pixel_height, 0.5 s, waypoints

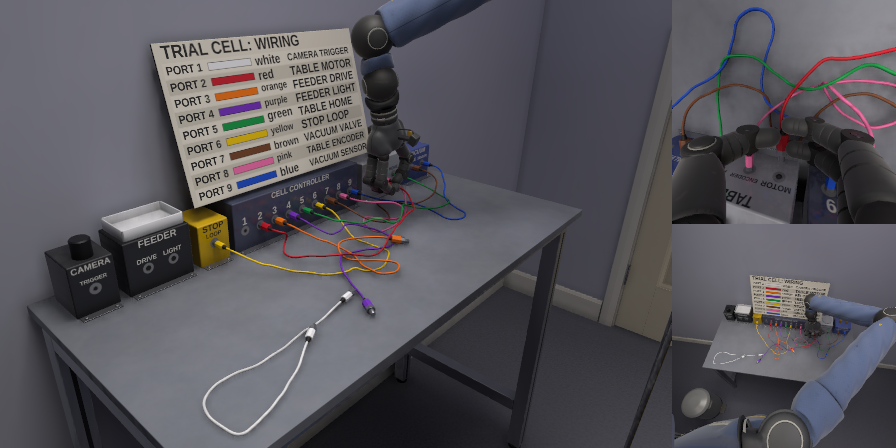R 140 449 1208, 17 97 17, -66 24 -71, 3, tips 0 -16 159, 15 6 161, -15 13 160. Camera 505, 0 41 91, 100 0 0

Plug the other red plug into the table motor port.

R384187046501500500497t500517489i500485490m500488492
